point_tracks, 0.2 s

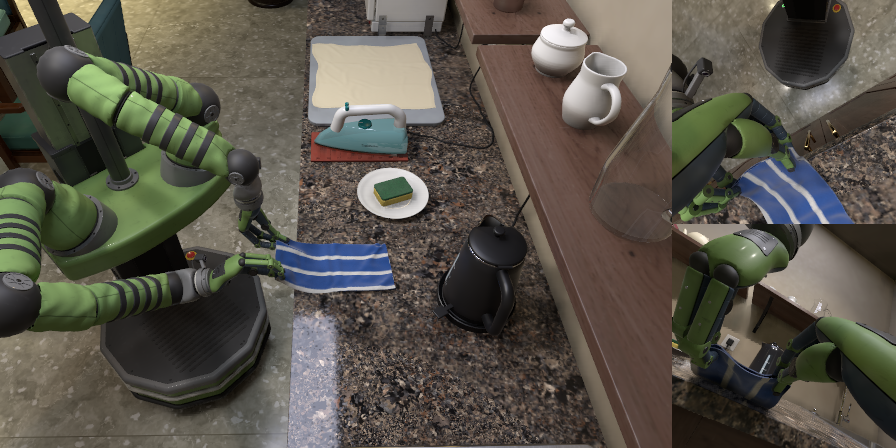R -135 121 1141, 92 21 34, 39 -60 -69, 0, tips 15 36 146, 23 50 143, 6 48 144. L -134 38 1209, 66 53 54, 75 -46 -47, 0, tips 14 -36 146, 22 -50 144, 6 -50 143. Camera 991, 1 -65 -76
0: (226.6, 265.2, 1.100)
1: (276.2, 276.7, 1.148)
2: (278.8, 272.2, 1.134)
3: (0.015, 0.036, 0.146)
4: (0.023, 0.050, 0.143)
5: (0.006, 0.048, 0.144)
10: (244.5, 212.4, 1.145)
11: (284.0, 236.6, 1.204)
12: (278.4, 240.2, 1.214)
13: (0.014, -0.036, 0.146)
14: (0.022, -0.050, 0.144)
15: (0.006, -0.050, 0.143)

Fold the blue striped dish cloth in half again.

0: (223.9, 258.3, 1.079)
1: (271.1, 274.1, 1.137)
2: (275.0, 269.7, 1.124)
3: (0.016, 0.051, 0.145)
4: (0.021, 0.042, 0.140)
5: (0.006, 0.043, 0.141)
10: (242.8, 207.2, 1.131)
11: (280.3, 233.6, 1.196)
12: (274.2, 236.9, 1.204)
13: (0.016, -0.050, 0.144)
14: (0.021, -0.041, 0.140)
15: (0.006, -0.047, 0.142)
